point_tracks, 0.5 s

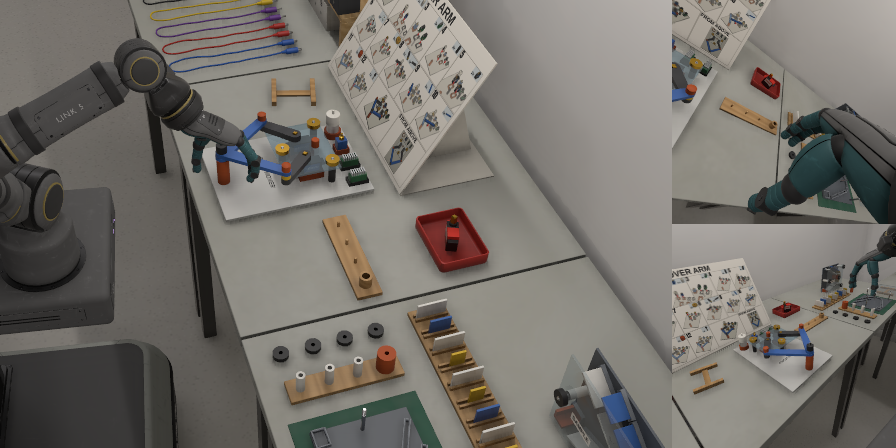R -170 -84 1381, -4 71 71, 99 10 -4, 71, tips 13 -3 104, 18 81 105, 3 81 105. Camera 1134, 4 -71 -71
0: (219.6, 105.5, 1.296)
1: (194.1, 165.3, 1.383)
2: (252.8, 171.2, 1.379)
3: (0.013, -0.003, 0.104)
4: (0.018, 0.081, 0.105)
5: (0.003, 0.081, 0.105)

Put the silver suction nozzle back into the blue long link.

done
